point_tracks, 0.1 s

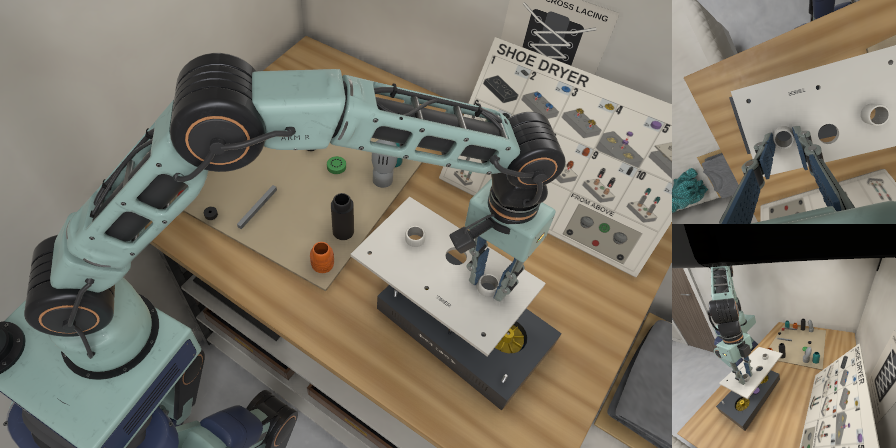R 237 86 894, 5 61 79, -73 -51 44, 33. Base. Camera 1746, -4 -59 -81
0: (503.3, 232.2, 0.799)
1: (504.2, 288.4, 0.882)
2: (475.1, 269.3, 0.906)
base: (0.000, 0.000, 0.000)

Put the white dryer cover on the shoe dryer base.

0: (522.4, 253.2, 0.802)
1: (517.7, 304.7, 0.889)
2: (495.1, 289.2, 0.907)
